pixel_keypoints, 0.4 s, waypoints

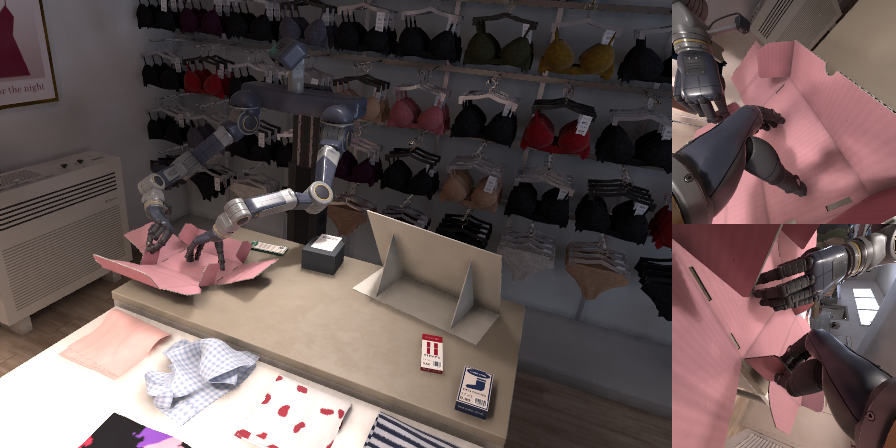R -597 82 1532, -34 88 -33, 91 23 -34, 0, tips 14 37 124, 22 50 125, 3 49 123, -9 40 58, -21 39 53. L -429 128 1588, -14 95 29, 89 25 -38, 96, tips 15 12 123, 23 -102 125, 3 -107 126, -12 -106 122, -28 -103 103. Base. Camera 820, 7 -91 -41

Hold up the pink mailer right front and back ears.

R340483515320529515325531515t504530486i498488494m502491495r499501499l500501499 L374510504386567503362556502t500500500i500511503m499504502r500500500l500499499 B500500500
